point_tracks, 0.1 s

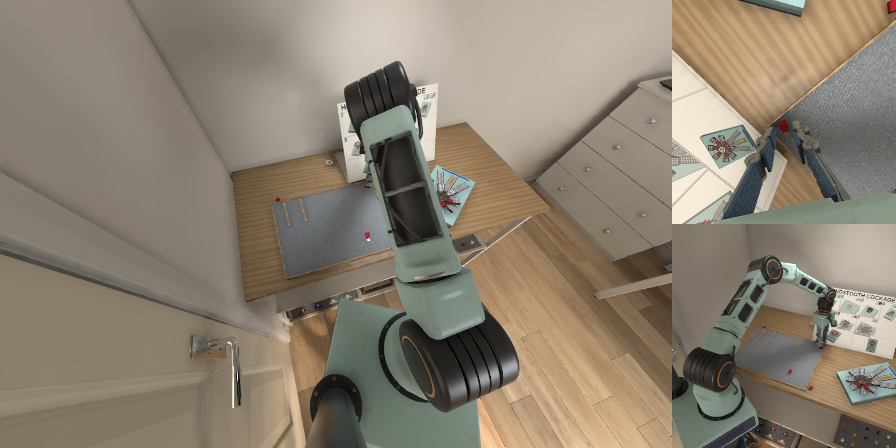R 133 -183 891, 0 52 85, -13 85 -51, 29. Base. Camera 731, 0 -52 -86
0: (372.7, 153.4, 0.789)
1: (368.8, 172.6, 0.904)
2: (368.1, 181.7, 0.879)
base: (0.000, 0.000, 0.000)

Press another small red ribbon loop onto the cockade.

0: (373.0, 154.3, 0.791)
1: (368.9, 173.1, 0.907)
2: (368.2, 182.3, 0.882)
